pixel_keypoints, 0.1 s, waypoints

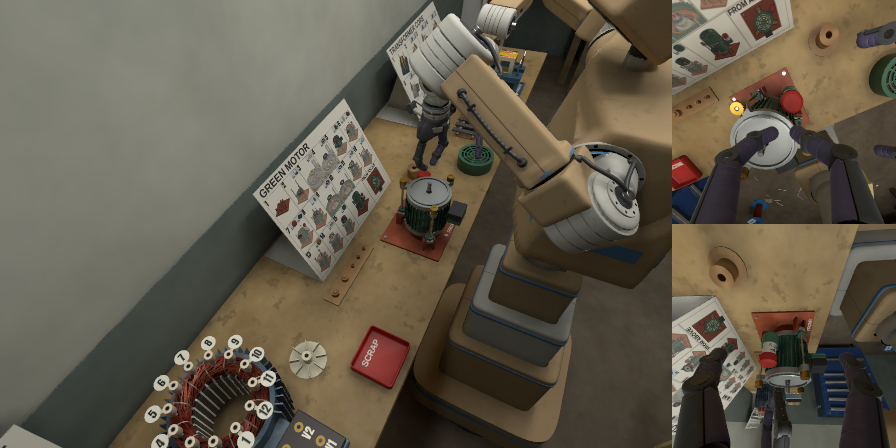R 314 -214 1048, -23 90 36, 82 38 -43, 126, tips 0 -75 146, 0 74 147. L 235 -153 978, 8 65 76, 80 -50 34, 12, tips 0 15 146, 0 -14 147. Base. Camera 862, -9 -65 -76

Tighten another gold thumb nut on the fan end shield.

R629314500590371498639392502t500500500i500499500 L601347500601402503592413497t500499500i500500500 B500500500
